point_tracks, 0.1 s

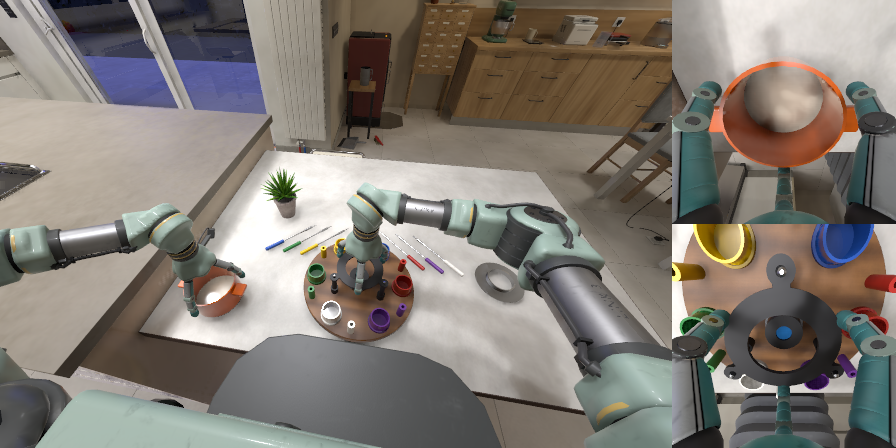R 69 122 658, 0 68 73, 78 46 -43, 126, tips 0 -73 148, 61 35 147, -61 35 147. L -349 166 650, 0 68 73, 93 -26 25, 142, tips 0 82 146, 71 -41 147, -71 -41 147. Base. Camera 666, 0 -68 -73
0: (363.3, 239.6, 0.570)
1: (339.1, 253.0, 0.689)
2: (381.8, 281.1, 0.627)
3: (0.000, -0.073, 0.148)
4: (0.061, 0.035, 0.147)
5: (-0.061, 0.035, 0.147)
10: (190.5, 258.1, 0.563)
11: (239.9, 273.5, 0.671)
12: (177.9, 292.5, 0.630)
13: (0.000, 0.082, 0.146)
14: (0.071, -0.041, 0.147)
15: (-0.071, -0.041, 0.147)
base: (0.000, 0.000, 0.000)

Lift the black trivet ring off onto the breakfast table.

0: (364.1, 235.3, 0.558)
1: (341.4, 251.1, 0.674)
2: (380.6, 276.4, 0.618)
3: (0.000, -0.060, 0.150)
4: (0.041, 0.025, 0.149)
5: (-0.040, 0.024, 0.150)
10: (187.8, 254.3, 0.552)
11: (238.5, 270.6, 0.660)
12: (175.3, 289.8, 0.620)
13: (0.000, 0.082, 0.147)
14: (0.070, -0.041, 0.146)
15: (-0.070, -0.040, 0.148)
